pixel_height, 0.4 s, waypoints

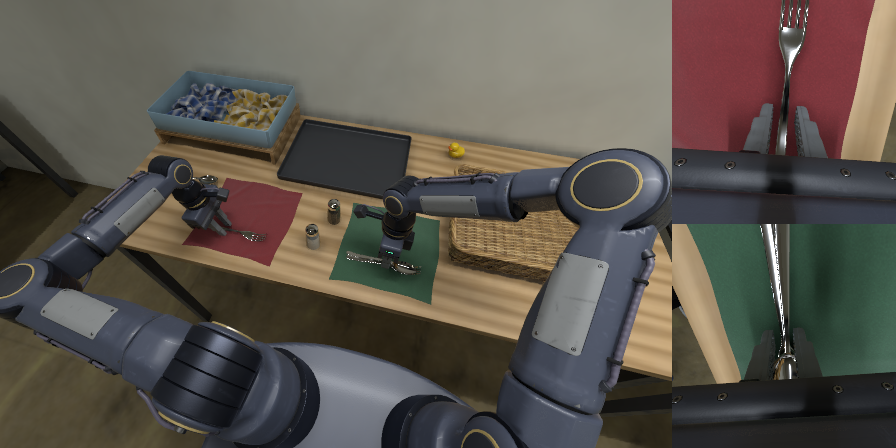R 131 682 365, -4 99 -10, 30 11 95, 19. L -314 694 474, 22 97 1, -26 7 -96, 22. Base. Head 15 55. Camera 712, 0 82 57, 100 0 0

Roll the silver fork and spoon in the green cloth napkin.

R389253065503499499503 L220217074500500504505 B500500500 E501500
